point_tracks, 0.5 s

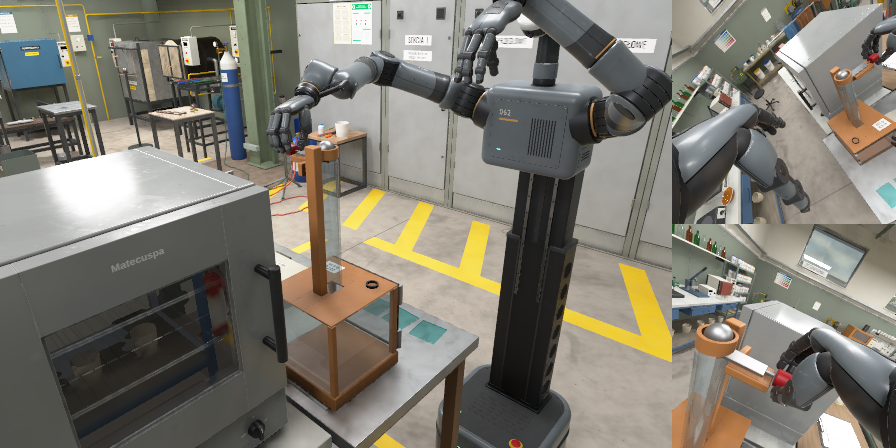R -100 -179 1130, -1 100 -1, -67 -1 -74, 26, tips 17 26 124, 25 68 125, 6 68 125, -14 63 121. L 287 -302 972, 3 91 41, 70 -31 64, 96, tips 17 13 122, 29 -106 124, 6 -107 125, -18 -107 121. Camera 1725, -3 -91 -41
0: (292.5, 94.7, 1.131)
1: (299.2, 147.3, 1.147)
2: (284.7, 144.8, 1.113)
3: (0.017, 0.026, 0.124)
4: (0.025, 0.068, 0.125)
5: (0.006, 0.068, 0.125)
6: (-0.014, 0.063, 0.121)
10: (484.0, 6.5, 0.923)
11: (492.8, 69.0, 1.009)
12: (463.0, 75.5, 0.935)
13: (0.017, 0.013, 0.122)
14: (0.029, -0.106, 0.124)
15: (0.006, -0.107, 0.125)
16: (-0.018, -0.107, 0.121)

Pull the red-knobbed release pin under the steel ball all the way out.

0: (289.5, 94.4, 1.139)
1: (293.5, 146.2, 1.148)
2: (284.7, 144.7, 1.128)
3: (0.018, 0.043, 0.119)
4: (0.024, 0.056, 0.121)
5: (0.006, 0.064, 0.123)
6: (-0.014, 0.062, 0.121)
10: (484.0, 6.5, 0.923)
11: (492.8, 68.9, 1.009)
12: (463.0, 75.5, 0.935)
